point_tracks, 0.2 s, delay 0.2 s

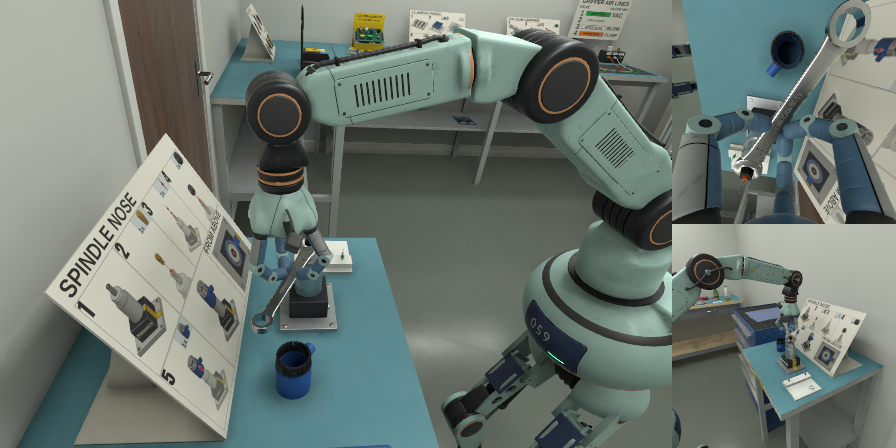R -74 77 620, -2 86 51, -96 -15 22, 10, tips 0 -24 133, 7 4 132, -6 5 132. Camera 553, 7 -84 -54
0: (281.4, 203.5, 0.559)
1: (294.8, 276.0, 0.617)
2: (276.0, 272.5, 0.623)
3: (0.000, -0.024, 0.133)
4: (0.007, 0.004, 0.132)
5: (-0.006, 0.005, 0.132)

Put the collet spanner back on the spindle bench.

0: (280.1, 210.7, 0.542)
1: (290.8, 283.9, 0.601)
2: (277.9, 281.4, 0.605)
3: (0.000, -0.019, 0.131)
4: (0.002, 0.002, 0.129)
5: (-0.003, 0.002, 0.129)
